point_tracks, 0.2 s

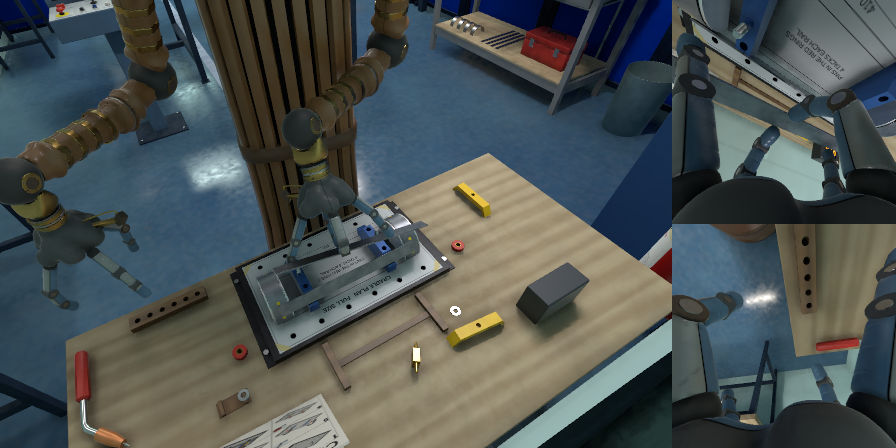R -532 113 831, 7 66 75, -45 69 -57, 149, tips 0 -84 179, 144 0 159, 0 85 179, -146 0 158. L 13 59 833, 29 89 36, -21 -31 93, 25, tips 0 21 163, 130 1 171, -1 -23 164, -116 0 177. Base. Camera 813, -6 -66 -75
0: (70.7, 239.7, 0.741)
1: (131.2, 245.7, 0.879)
2: (70.9, 302.6, 0.783)
3: (0.000, -0.084, 0.179)
4: (0.144, 0.000, 0.159)
5: (0.000, 0.085, 0.179)
6: (-0.146, 0.000, 0.158)
10: (325.1, 201.2, 0.790)
11: (338.7, 245.2, 0.854)
12: (343.0, 252.4, 0.812)
13: (0.000, 0.021, 0.163)
14: (0.130, 0.001, 0.171)
15: (-0.001, -0.023, 0.164)
16: (-0.116, 0.000, 0.177)
base: (0.000, 0.000, 0.000)

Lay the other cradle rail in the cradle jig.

0: (70.8, 239.5, 0.741)
1: (131.2, 245.5, 0.879)
2: (70.8, 302.5, 0.783)
4: (0.147, 0.000, 0.157)
6: (-0.145, 0.000, 0.158)
10: (310.3, 189.0, 0.830)
11: (327.3, 234.5, 0.875)
12: (329.2, 237.6, 0.846)
13: (0.000, 0.007, 0.152)
14: (0.129, 0.000, 0.171)
15: (0.000, 0.001, 0.144)
base: (0.000, 0.000, -0.001)
